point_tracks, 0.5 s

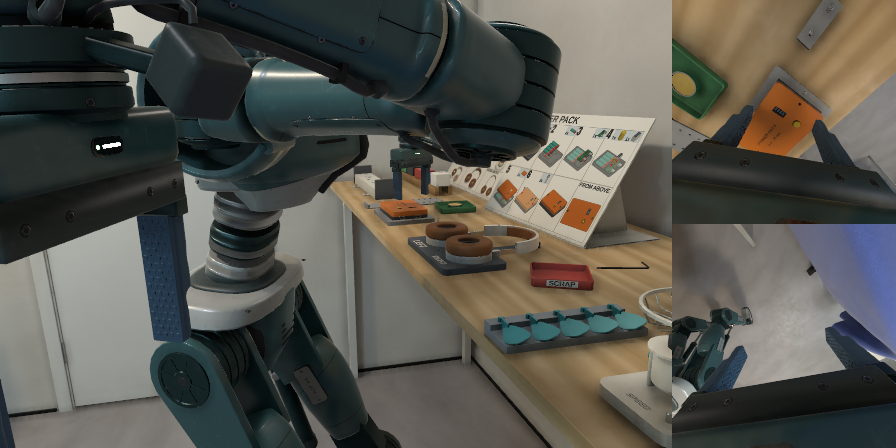R -113 70 251, 4 97 24, -28 25 -93, 110. L 204 -84 1420, 5 97 25, -82 18 -54, 83. Base. Camera 1200, -4 -97 -24
0: (53.5, 113.3, 0.222)
1: (174.0, 315.3, 0.312)
2: (-27.5, 462.7, 0.191)
10: (410.5, 146.7, 1.391)
11: (396.3, 194.5, 1.393)
12: (425.1, 188.9, 1.448)
base: (0.000, 0.000, 0.000)

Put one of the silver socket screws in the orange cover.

0: (53.6, 113.3, 0.222)
1: (174.1, 315.2, 0.312)
2: (-27.3, 462.4, 0.191)
10: (419.5, 148.0, 1.359)
11: (416.7, 195.3, 1.373)
12: (423.1, 192.6, 1.404)
